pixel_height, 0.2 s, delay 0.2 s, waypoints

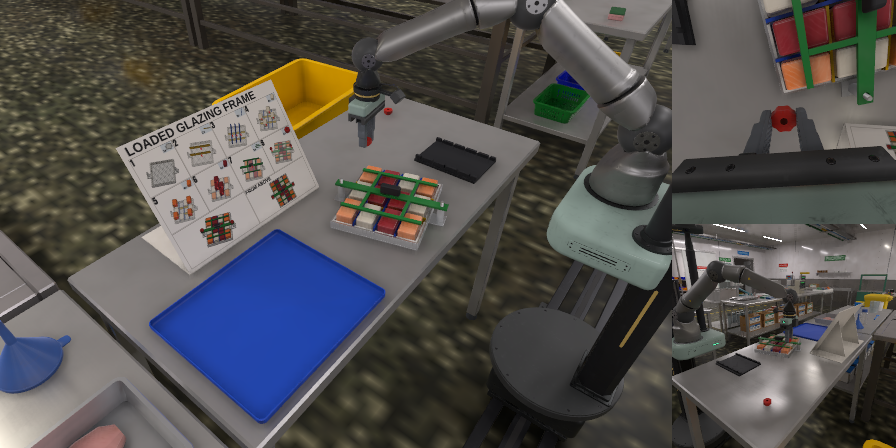R 73 635 1082, 1 100 0, -52 1 -85, 27. Base. Camera 749, -1 65 76, 100 1 0

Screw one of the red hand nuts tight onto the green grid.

R355147114500487501497 B500501500
